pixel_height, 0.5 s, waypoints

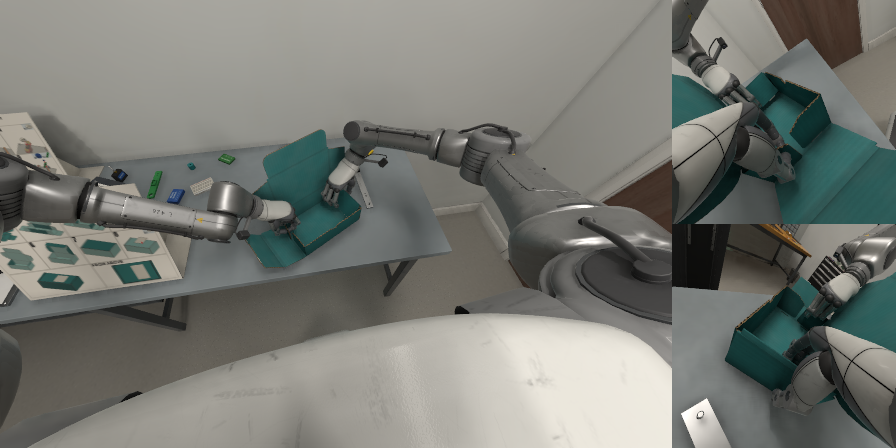R 21 649 511, 0 100 -1, -77 0 -64, 35, tips 15 29 133, 25 80 135, 7 80 135, -11 90 131. L -158 641 374, 0 100 0, -91 0 -41, 0, tips 19 -43 121, 20 -58 122, 7 -48 68, -11 -47 60. Base. Head -13 58. Camera 682, 0 85 53, 100 0 0

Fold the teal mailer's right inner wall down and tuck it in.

R350209033501529500493t500502500i500495500m500497500r500498500 L286231036500501500501t500480491i505520487m500500500r500501501 B500500500
